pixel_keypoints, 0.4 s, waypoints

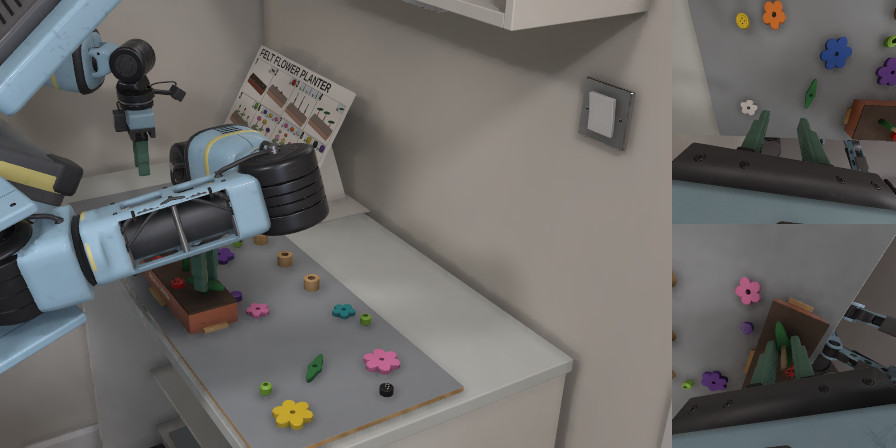R -213 91 1422, -2 90 44, -40 40 -82, 20. L -380 -116 1707, -1 90 44, 35 41 -84, 40. Base. Camera 784, 1 -90 -44

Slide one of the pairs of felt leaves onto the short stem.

R366483500379570505360594495 L301323500 B500500500
